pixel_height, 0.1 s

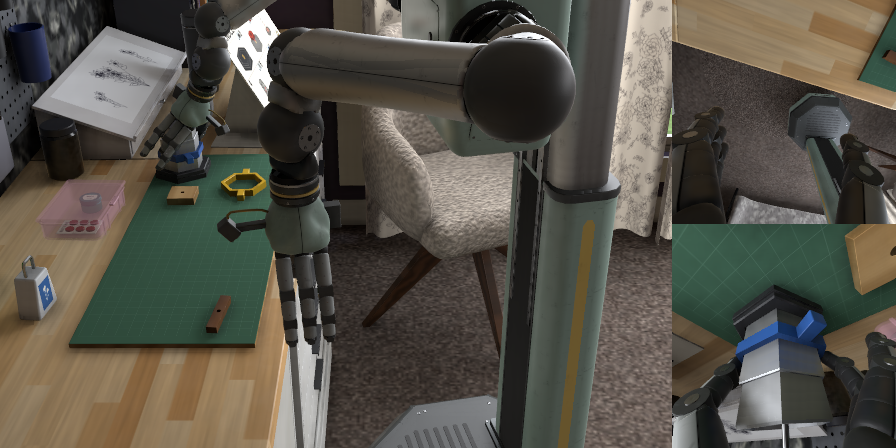R -364 768 1750, -40 89 23, -54 -3 -84, 86, tips 0 -54 145, 23 92 137, 0 49 146, -23 92 137. L -65 626 932, 0 100 0, -17 0 99, 126, tips 0 76 145, 23 -74 147, 0 -74 147, -23 -74 147. Base. Camera 841, -2 49 87, 100 3 0

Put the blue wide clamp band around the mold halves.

R181146071500500500485t500505500i500502499m500495500r500501499 L301297215500500500500 B500500500
